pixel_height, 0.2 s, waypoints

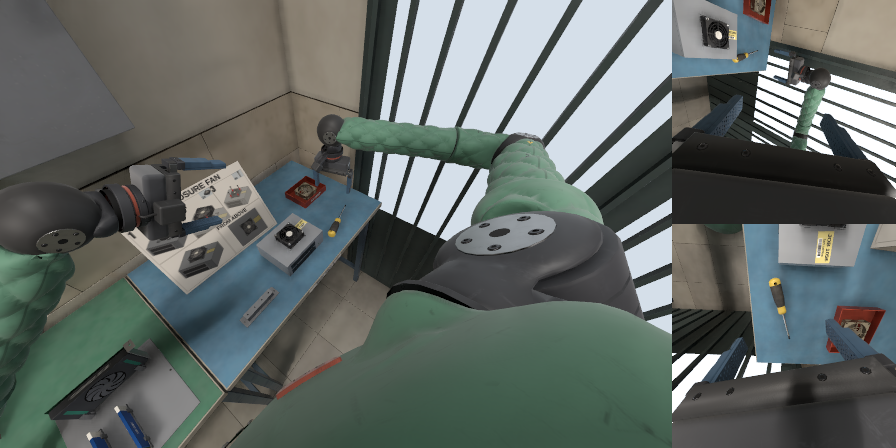R -11 539 627, 0 100 0, -94 0 34, 110. L -235 301 325, 52 47 71, 28 -88 38, 109. Base. Head -38 50. Camera 772, 0 77 64, 100 0 0

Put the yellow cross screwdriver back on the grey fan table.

R331183241500500500500 L215193471500500501500 B500500500 E502500
